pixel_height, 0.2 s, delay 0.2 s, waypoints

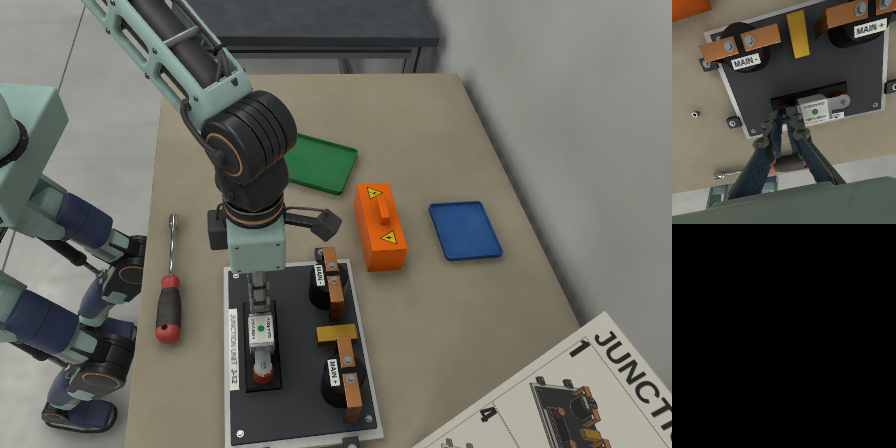R -49 603 364, 1 100 0, 17 0 -99, 9. Camera 674, 7 77 63, 100 -9 0

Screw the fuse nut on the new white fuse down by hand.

R258294071501599500491
